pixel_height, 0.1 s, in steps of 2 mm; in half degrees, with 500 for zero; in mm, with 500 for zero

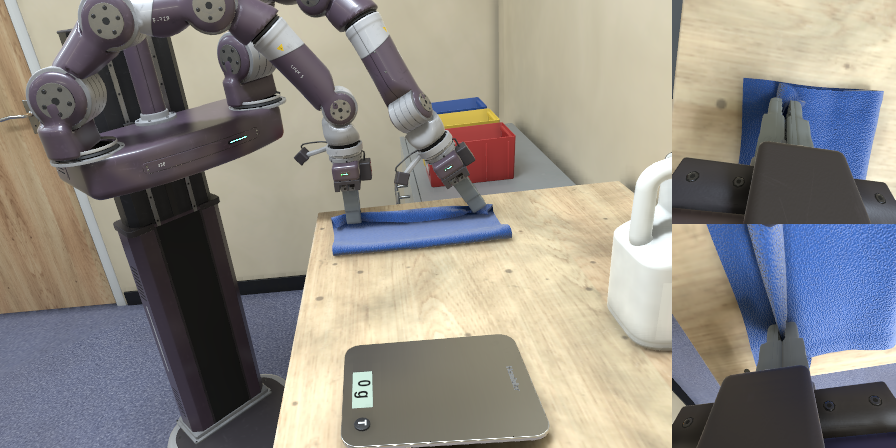R -22 427 960, 0 100 0, -8 0 -100, 4. L 218 422 941, 50 86 -4, -7 -1 -100, 6. Camera 1359, -6 42 91, 99 14 0

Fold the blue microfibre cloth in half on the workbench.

R353216464500500500496 L475202467500500500501
